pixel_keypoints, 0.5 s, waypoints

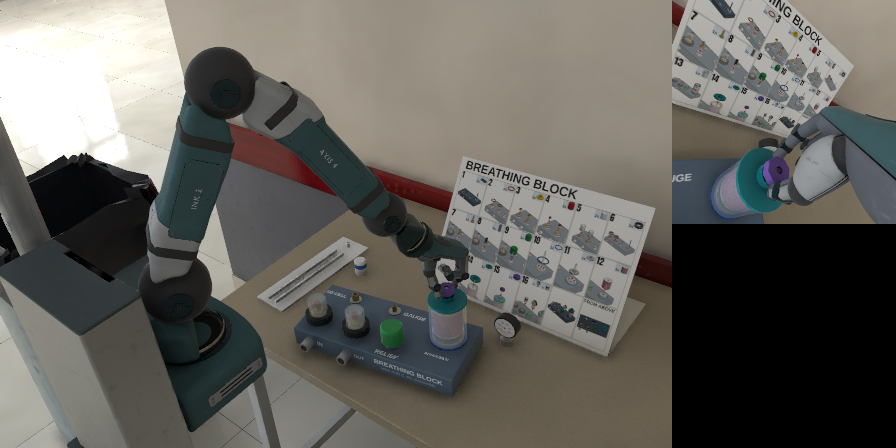R 209 118 1281, 12 83 54, 94 -26 19, 13, tips 6 27 125, 21 65 125, 7 44 70. Base. Camera 996, -12 -83 -54

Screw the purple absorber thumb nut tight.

R607514500599597499619587500t509495500i493506500m500500500 B500500500
